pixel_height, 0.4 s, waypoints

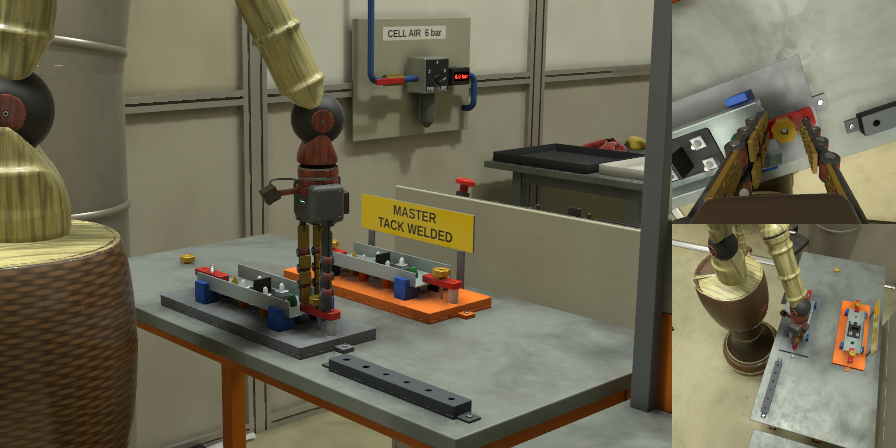R -27 454 1643, 1 100 -1, 40 -1 -92, 40. Base. Camera 530, 0 20 98, 100 0 0

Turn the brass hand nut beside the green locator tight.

R318293075500393500500
